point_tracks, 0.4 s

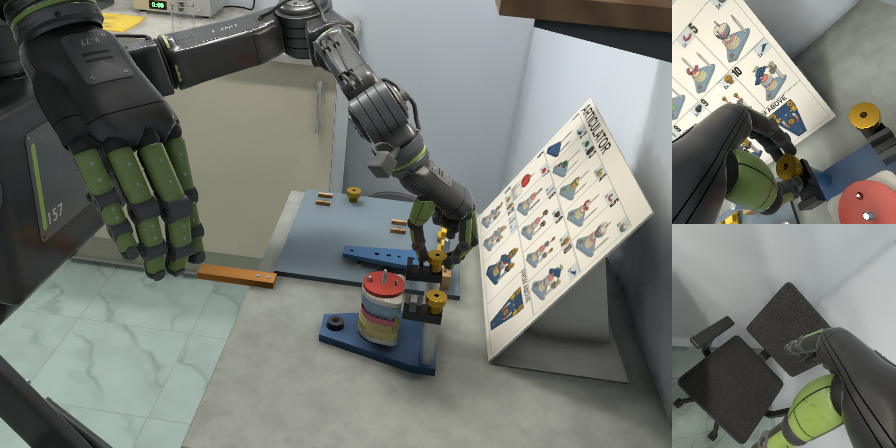R -146 -4 524, -7 87 49, 73 38 -57, 96, tips 15 -12 123, 21 106 124, 4 106 125, -13 107 122, -28 104 102. L 143 44 996, -7 86 50, -98 -14 11, 21, tips 15 -29 124, 24 -64 125, 6 -65 125, -10 -42 57, -22 -41 52. Base. Camera 645, 7 -87 -49
0: (125.4, 59.3, 0.465)
1: (96.5, 190.2, 0.557)
2: (185.7, 249.4, 0.491)
3: (0.015, -0.012, 0.123)
4: (0.021, 0.106, 0.124)
5: (0.004, 0.106, 0.125)
6: (-0.013, 0.107, 0.122)
7: (-0.028, 0.104, 0.102)
10: (448.6, 178.3, 0.936)
11: (421.7, 252.1, 0.998)
12: (450.6, 256.3, 0.994)
13: (0.015, -0.029, 0.124)
14: (0.024, -0.064, 0.125)
15: (0.006, -0.065, 0.125)
16: (-0.010, -0.042, 0.057)
17: (-0.022, -0.041, 0.052)
base: (0.000, 0.000, 0.000)

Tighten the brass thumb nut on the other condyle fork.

0: (126.4, 59.2, 0.465)
1: (97.4, 190.2, 0.557)
2: (186.6, 249.2, 0.491)
10: (449.1, 178.1, 0.937)
11: (430.6, 250.2, 1.005)
12: (444.2, 258.2, 0.989)
13: (0.016, -0.042, 0.120)
14: (0.023, -0.059, 0.124)
15: (0.006, -0.060, 0.123)
16: (-0.010, -0.043, 0.056)
17: (-0.021, -0.042, 0.051)
